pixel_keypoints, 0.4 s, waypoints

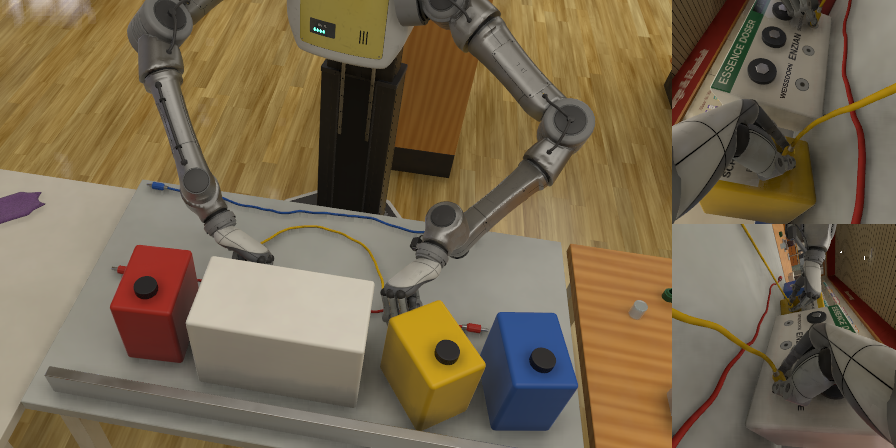R -169 149 1238, -5 99 9, 96 8 -25, 4, tips 16 34 134, 18 61 136, 7 49 68, -11 47 60. L 127 211 1200, 2 100 7, 82 -6 57, 4, tips 16 -36 134, 18 -63 136, 7 -49 68, -12 -47 60. Base. Camera 1076, 5 -68 -74

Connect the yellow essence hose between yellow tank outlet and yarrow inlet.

R416523499409611497419613499t504537483i506466482m500500499r500500500 L564571501568661499562664502t504463482i507535481m500500500r500500499 B500500500
